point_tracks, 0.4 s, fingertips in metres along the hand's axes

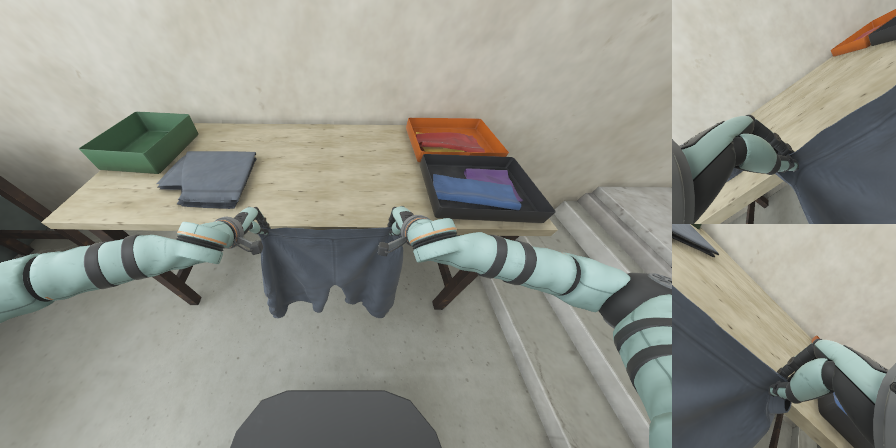R 145 15 583, -7 42 91, 1 -91 42, 0, tips 13 32 105, 17 42 105, 2 38 105. L -184 14 584, 24 40 89, 3 91 -42, 0, tips 12 -33 106, 18 -43 106, 3 -43 106. Base. Head 0 40. Camera 1321, 0 -64 -77
0: (407.4, 206.2, 0.474)
1: (391.2, 232.1, 0.579)
2: (390.4, 225.1, 0.587)
3 thumb: (0.013, 0.032, 0.105)
4 index: (0.017, 0.042, 0.105)
5 middle: (0.002, 0.038, 0.105)
10: (235.3, 207.4, 0.477)
11: (264.0, 232.1, 0.579)
12: (264.7, 225.0, 0.588)
13 thumb: (0.012, -0.033, 0.106)
14 index: (0.018, -0.043, 0.106)
15 middle: (0.003, -0.043, 0.106)
base: (0.000, 0.000, 0.000)
head: (0.000, 0.698)

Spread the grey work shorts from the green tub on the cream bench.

0: (406.9, 205.6, 0.479)
1: (391.0, 231.6, 0.583)
2: (390.2, 224.6, 0.592)
3 thumb: (0.015, 0.055, 0.096)
4 index: (0.016, 0.028, 0.098)
5 middle: (0.004, 0.032, 0.101)
10: (236.0, 206.7, 0.481)
11: (264.3, 231.4, 0.584)
12: (265.0, 224.5, 0.592)
13 thumb: (0.015, -0.058, 0.095)
14 index: (0.016, -0.026, 0.098)
15 middle: (0.004, -0.034, 0.102)
base: (0.089, 0.000, 0.000)
